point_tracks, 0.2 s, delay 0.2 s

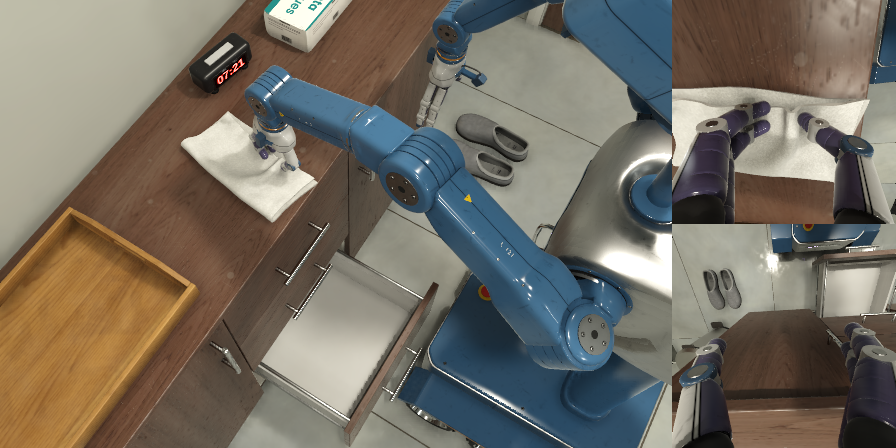R 228 -270 1412, 3 44 90, -54 76 -35, 126, tips 0 -75 146, 12 74 147, -12 74 147. L -121 -134 1324, -5 37 93, 72 66 -23, 29, tips 0 24 145, 12 -23 147, -12 -23 147. Camera 1955, -2 -44 -90
0: (447.9, 61.6, 1.304)
1: (456.7, 75.0, 1.438)
2: (424.0, 122.0, 1.386)
3: (0.000, -0.075, 0.146)
4: (0.012, 0.074, 0.147)
5: (-0.012, 0.074, 0.147)
10: (273.4, 126.6, 1.213)
11: (284.0, 164.6, 1.319)
12: (267.0, 149.0, 1.330)
13: (0.000, 0.024, 0.145)
14: (0.012, -0.023, 0.147)
15: (-0.012, -0.023, 0.147)

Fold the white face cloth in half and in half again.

0: (448.0, 61.6, 1.304)
1: (456.8, 75.0, 1.438)
2: (424.1, 122.0, 1.386)
10: (273.4, 126.5, 1.213)
11: (281.4, 162.0, 1.320)
12: (269.7, 151.3, 1.328)
13: (0.000, 0.017, 0.145)
14: (0.012, -0.012, 0.147)
15: (-0.012, -0.014, 0.147)
